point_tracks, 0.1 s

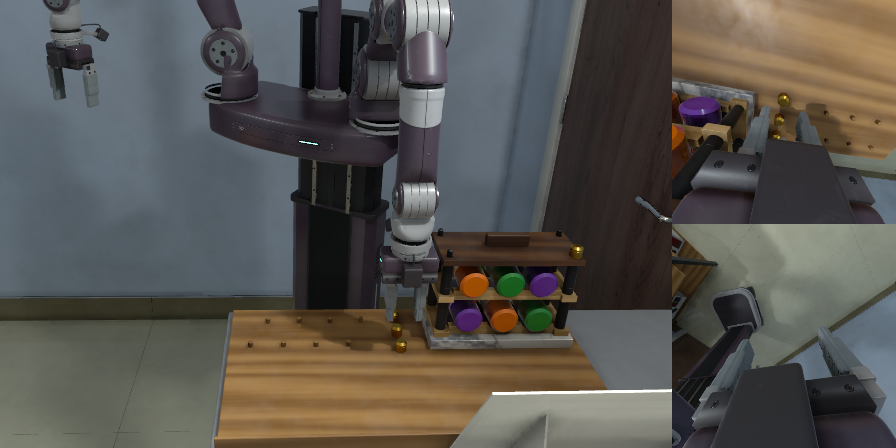R -601 -292 1521, -3 90 44, -89 -23 40, 94. L 121 156 1174, -4 89 45, -100 0 -8, 39. Base. Camera 752, 4 -90 -44
0: (67.2, 43.7, 1.468)
1: (93.1, 100.4, 1.498)
2: (57.0, 92.7, 1.544)
10: (408.6, 252.0, 1.120)
11: (386.3, 310.8, 1.172)
12: (419.1, 310.5, 1.176)
base: (0.000, 0.000, 0.000)

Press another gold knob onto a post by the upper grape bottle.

0: (67.3, 43.8, 1.468)
1: (93.1, 100.4, 1.499)
2: (57.0, 92.7, 1.544)
10: (407.6, 262.6, 1.131)
11: (385.5, 320.7, 1.182)
12: (418.0, 320.4, 1.186)
